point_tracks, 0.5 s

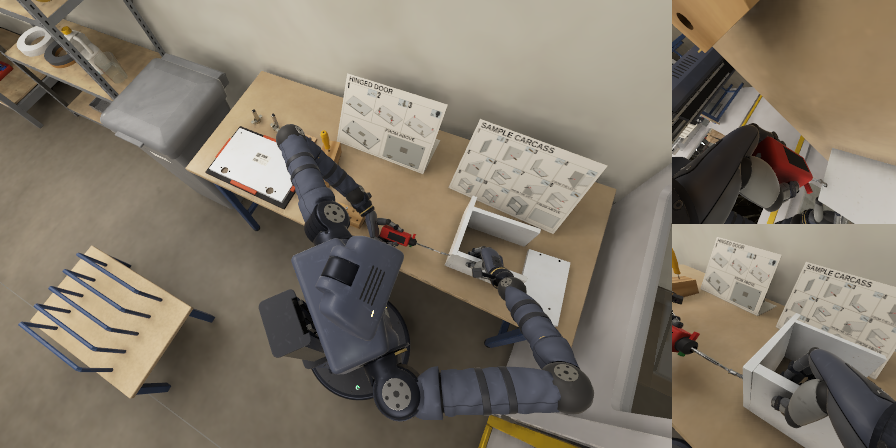R 460 125 1172, -27 20 94, 29 -91 28, 9, tips 17 33 124, 21 58 125, 3 56 125, -13 54 121, -28 53 109. L 226 46 1252, 91 33 -26, 24 -91 -34, 35, tips 15 -22 124, 21 -72 125, 3 -72 125, -12 -65 121, -28 -67 109. Base. Camera 1282, -11 -40 -91
0: (493.7, 255.4, 1.059)
1: (468.2, 263.4, 1.168)
2: (469.8, 255.5, 1.176)
3: (0.017, 0.033, 0.124)
4: (0.021, 0.058, 0.125)
5: (0.003, 0.056, 0.125)
6: (-0.013, 0.054, 0.121)
7: (-0.028, 0.053, 0.109)
10: (366.3, 224.5, 1.282)
11: (399.0, 228.7, 1.242)
12: (394.5, 242.3, 1.261)
13: (0.015, -0.022, 0.124)
14: (0.021, -0.072, 0.125)
15: (0.003, -0.072, 0.125)
16: (-0.012, -0.065, 0.121)
17: (-0.028, -0.067, 0.109)
base: (0.000, 0.000, 0.000)

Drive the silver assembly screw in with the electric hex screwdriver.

0: (492.4, 256.9, 1.071)
1: (467.5, 263.9, 1.180)
2: (468.5, 258.4, 1.186)
3: (0.022, 0.079, 0.096)
4: (0.020, 0.030, 0.111)
5: (0.005, 0.042, 0.118)
6: (-0.012, 0.048, 0.119)
7: (-0.028, 0.052, 0.109)
10: (368.2, 225.1, 1.281)
11: (400.5, 231.0, 1.244)
12: (397.2, 240.8, 1.257)
13: (0.020, -0.068, 0.104)
14: (0.020, -0.043, 0.115)
15: (0.004, -0.055, 0.118)
16: (-0.012, -0.065, 0.122)
